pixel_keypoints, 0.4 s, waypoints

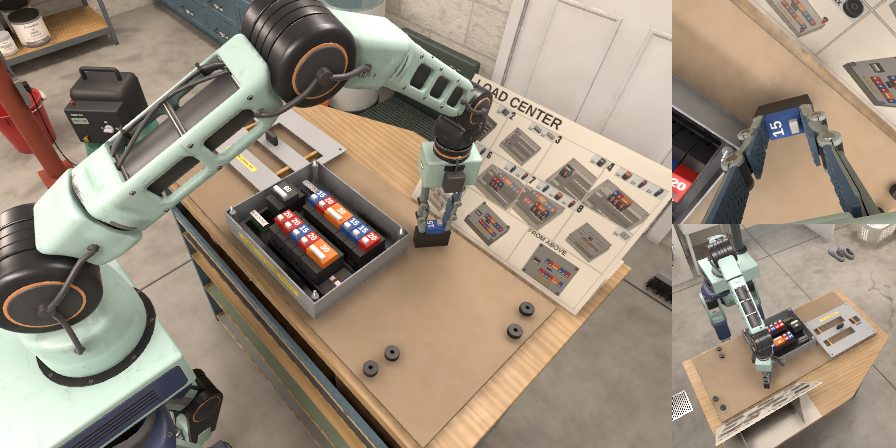R 200 -7 929, 0 66 75, 100 -7 5, 37. Base. Camera 774, -1 -66 -75

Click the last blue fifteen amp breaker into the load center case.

R611378422588453432612454427
